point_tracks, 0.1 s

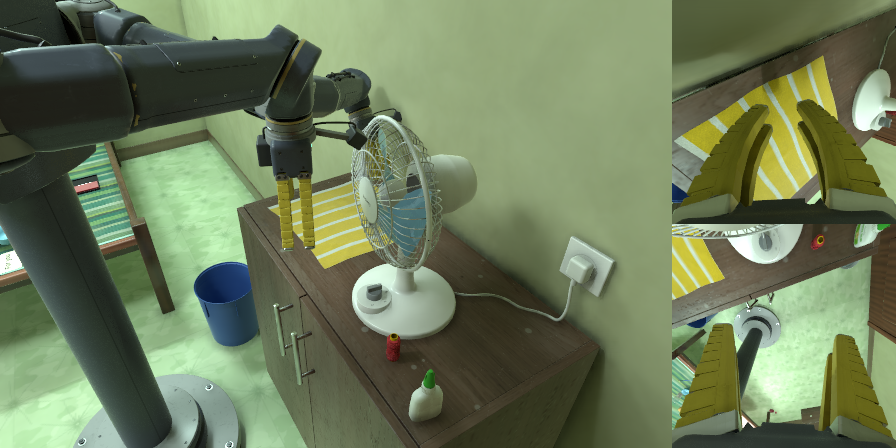R -58 -4 719, 3 81 58, 7 58 -81, 110. L 119 -126 1212, 33 93 14, 18 9 -98, 35. Camera 1485, -3 -81 -58
0: (291.5, 151.6, 0.648)
1: (297.8, 198.2, 0.771)
2: (298.5, 246.3, 0.666)
10: (365.4, 131.8, 1.195)
11: (382.9, 175.2, 1.185)
12: (377.3, 175.5, 1.239)

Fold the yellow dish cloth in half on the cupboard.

0: (291.5, 151.6, 0.648)
1: (297.8, 198.3, 0.771)
2: (298.4, 246.3, 0.666)
10: (365.7, 133.6, 1.197)
11: (383.4, 176.8, 1.187)
12: (377.9, 177.1, 1.240)
